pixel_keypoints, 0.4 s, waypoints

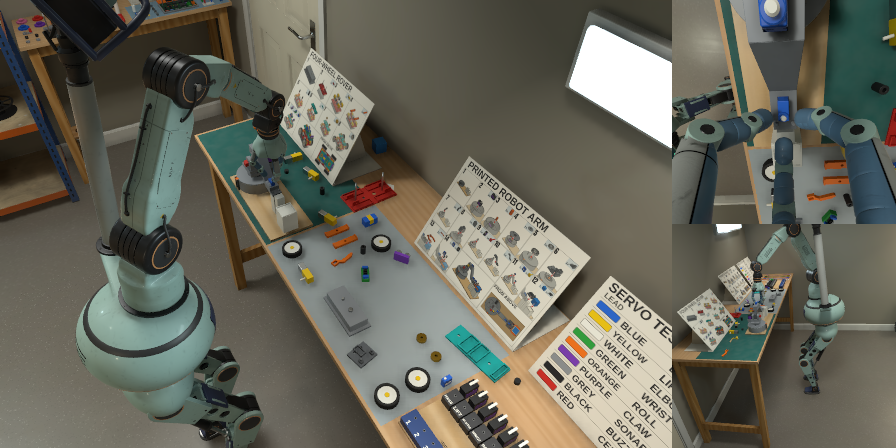R -189 -149 1598, -4 66 75, 100 8 -2, 24, tips 0 -20 147, 17 10 147, -17 10 147. Base. Camera 2008, -1 -71 -70

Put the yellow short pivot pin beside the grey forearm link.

R429330488423381487440381489t500500500i500500500m499501500 B500500500
